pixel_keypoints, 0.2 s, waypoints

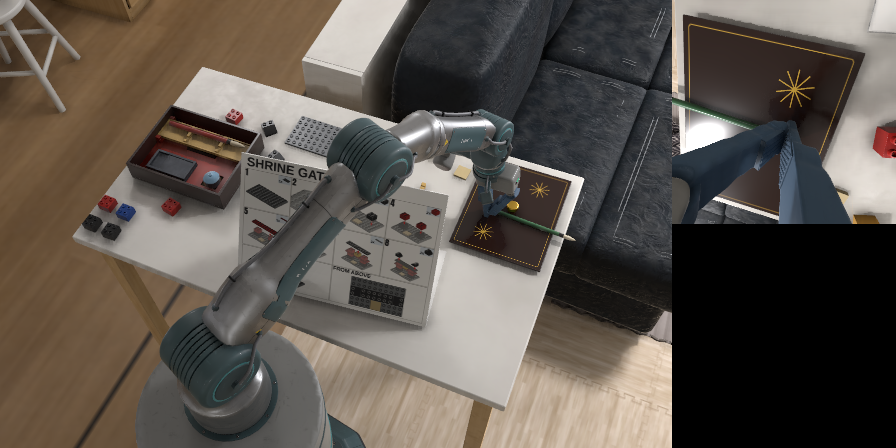R 346 -32 1630, 19 59 78, -86 -29 42, 0. Base. Camera 1376, -7 -56 -82

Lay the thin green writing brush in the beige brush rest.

R654413484659468485651464485 B500500500
